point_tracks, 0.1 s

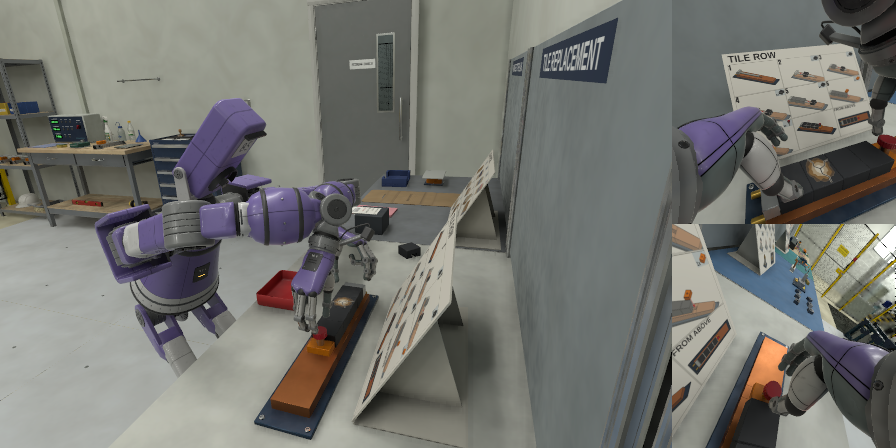R -35 193 791, 5 94 35, -49 32 -81, 42, tips 15 18 124, 24 75 125, 6 75 125, -10 40 66. L 39 130 971, 4 98 -20, -91 12 40, 68, tips 15 -5 124, 24 -88 126, 6 -88 125, -10 -40 66. Base. Camera 561, -5 -94 -35
0: (313.7, 264.9, 0.750)
1: (325.3, 310.4, 0.816)
2: (309.3, 326.2, 0.766)
3: (0.015, 0.018, 0.124)
4: (0.024, 0.075, 0.125)
5: (0.006, 0.075, 0.125)
6: (-0.010, 0.040, 0.066)
10: (348.3, 228.0, 0.996)
11: (334.6, 276.3, 0.989)
12: (367.2, 273.9, 0.954)
13: (0.015, -0.005, 0.124)
14: (0.024, -0.088, 0.126)
15: (0.006, -0.088, 0.125)
16: (-0.010, -0.040, 0.066)
base: (0.000, 0.000, 0.000)

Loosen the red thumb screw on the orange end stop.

0: (314.1, 266.3, 0.752)
1: (325.7, 311.6, 0.818)
2: (309.8, 327.4, 0.768)
3: (0.015, 0.019, 0.124)
6: (-0.010, 0.040, 0.067)
10: (348.2, 228.0, 0.996)
11: (334.5, 276.4, 0.989)
12: (367.2, 274.0, 0.954)
13: (0.015, -0.005, 0.125)
14: (0.024, -0.089, 0.126)
16: (-0.010, -0.040, 0.067)
